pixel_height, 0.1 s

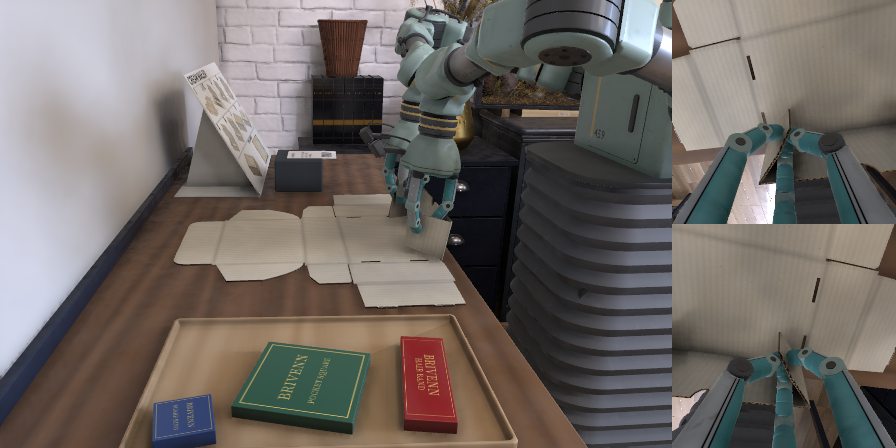R 130 315 1041, -11 99 2, 26 1 97, 0, tips 0 -4 146, 8 7 146, -5 4 146. L 144 314 882, -12 99 -4, -41 -1 91, 0, tips 0 7 146, 8 -4 147, -5 -1 145. Base. Camera 370, 0 34 94, 100 -1 0

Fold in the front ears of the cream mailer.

R408198053504463500532t500524482i470480474m528483473 L425222054495536499533t500476483i467519470m529515474 B500500500
